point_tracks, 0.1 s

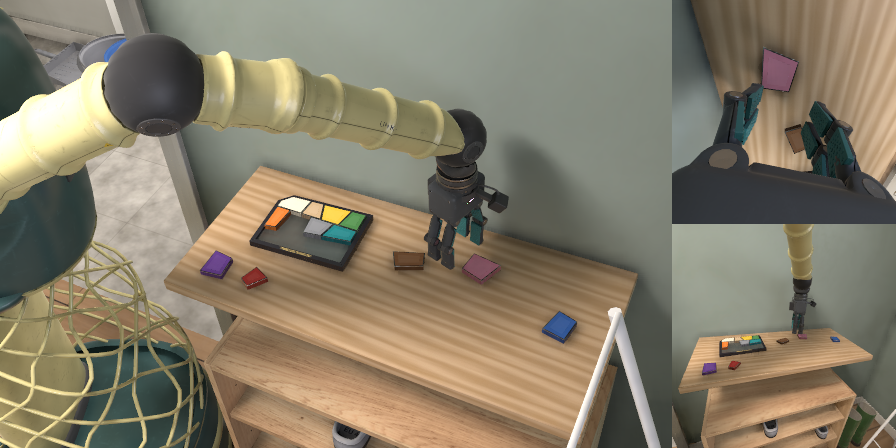R 204 32 1378, 9 70 71, -72 54 -44, 62. Base. Camera 1076, -10 -70 -71
0: (455.5, 190.7, 1.293)
1: (470.3, 229.0, 1.396)
2: (438.7, 255.6, 1.360)
base: (0.000, 0.000, 0.000)

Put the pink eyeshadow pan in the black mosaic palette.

0: (472.1, 199.0, 1.290)
1: (484.3, 235.7, 1.395)
2: (457.0, 264.8, 1.355)
